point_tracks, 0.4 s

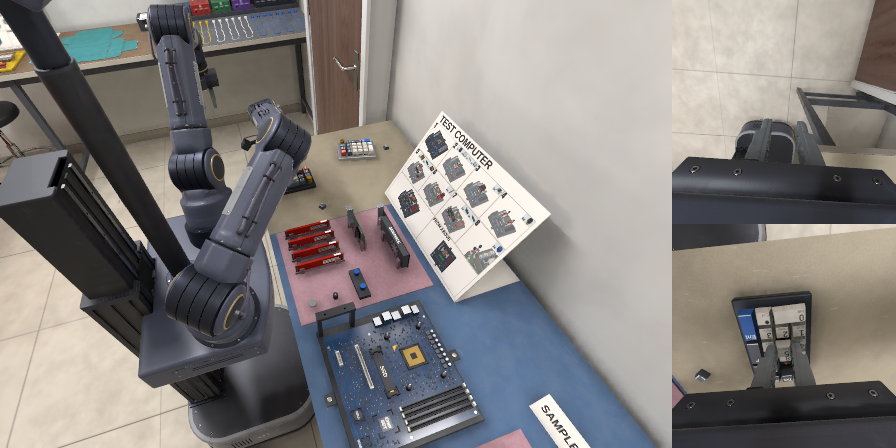R -156 -173 1132, 21 61 77, -31 -70 64, 18. L -467 -439 1271, 3 67 74, 96 -23 18, 29. Base. Camera 770, -2 -67 -74
0: (275.1, 141.4, 1.041)
1: (288.7, 173.8, 1.120)
2: (286.2, 166.9, 1.144)
10: (197.8, 71.6, 1.182)
11: (215.0, 102.9, 1.275)
12: (201.5, 105.1, 1.267)
base: (0.000, 0.000, 0.000)

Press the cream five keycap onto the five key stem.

0: (275.3, 141.8, 1.042)
1: (289.3, 175.2, 1.118)
2: (286.0, 166.2, 1.149)
10: (197.7, 71.6, 1.182)
11: (214.9, 102.9, 1.275)
12: (201.5, 105.1, 1.267)
